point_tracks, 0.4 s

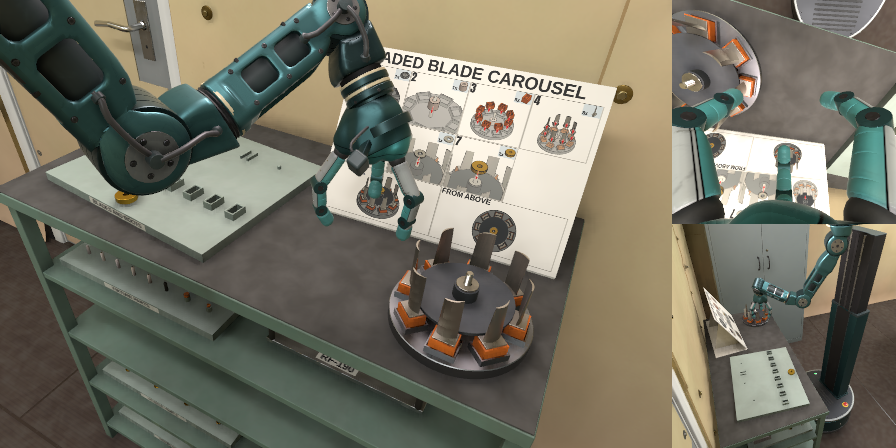R 43 -19 670, -3 81 59, -71 -43 55, 97, tips 0 -61 153, 48 28 153, -47 27 153. Base. Camera 523, 4 -80 -59
0: (372.9, 127.4, 0.599)
1: (400.2, 227.5, 0.638)
2: (335.6, 191.8, 0.703)
3: (0.000, -0.061, 0.153)
4: (0.048, 0.028, 0.153)
5: (-0.047, 0.027, 0.153)
base: (0.000, 0.000, 0.000)

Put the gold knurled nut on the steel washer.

0: (289.1, 118.3, 0.643)
1: (315.2, 205.1, 0.697)
2: (266.9, 185.9, 0.732)
3: (0.000, -0.048, 0.153)
4: (0.032, 0.018, 0.153)
5: (-0.030, 0.018, 0.153)
